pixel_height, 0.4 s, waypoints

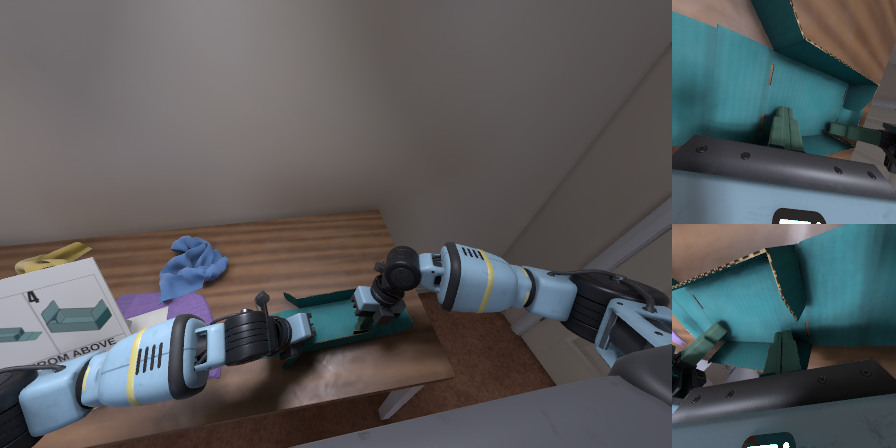R 61 565 235, -36 91 -20, 91 39 13, 0. L -64 571 227, 42 83 37, 85 -50 16, 0. Base. Camera 587, 0 68 74, 100 0 0

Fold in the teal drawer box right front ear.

R357328019504500500505 L310333003499500502500 B500500500
